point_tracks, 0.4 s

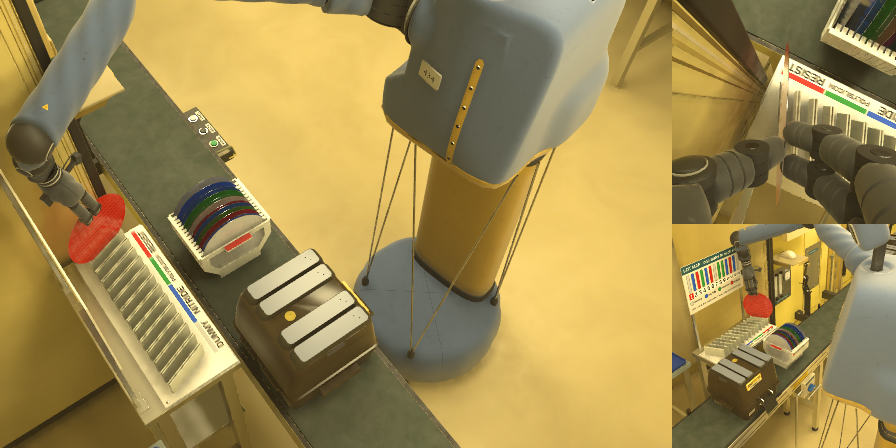R -607 -31 1778, 10 40 91, 85 44 -28, 0, tips 0 -10 175, 15 8 177, -15 8 177. Base. Camera 1811, 2 -55 -84
0: (60.7, 187.8, 1.669)
1: (79.2, 208.4, 1.781)
2: (85.5, 212.0, 1.775)
3: (0.000, -0.010, 0.175)
4: (0.015, 0.008, 0.177)
5: (-0.015, 0.008, 0.177)
base: (0.000, 0.000, 0.000)

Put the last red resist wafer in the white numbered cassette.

0: (58.7, 183.6, 1.657)
1: (78.2, 204.7, 1.769)
2: (84.6, 208.4, 1.763)
3: (0.000, 0.005, 0.168)
4: (0.015, -0.002, 0.172)
5: (-0.015, -0.003, 0.172)
